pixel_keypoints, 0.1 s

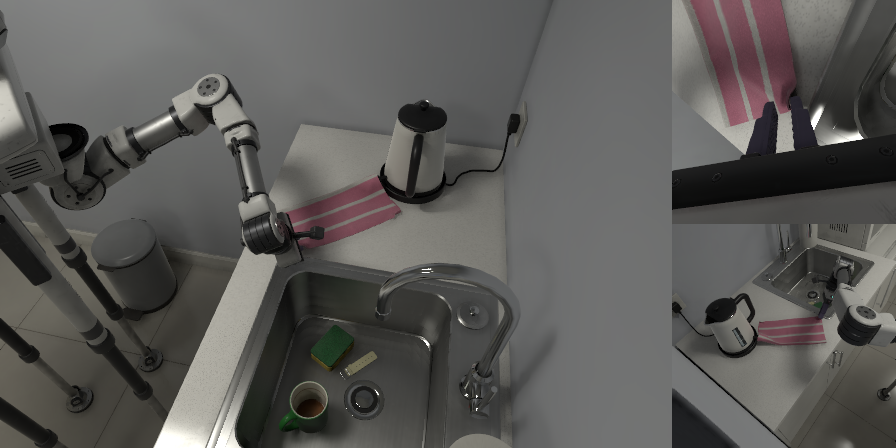R -94 47 1078, 19 12 97, 33 92 -19, 16. Camera 1773, 0 -67 -74

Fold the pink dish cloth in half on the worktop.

R445503487457508489463534483
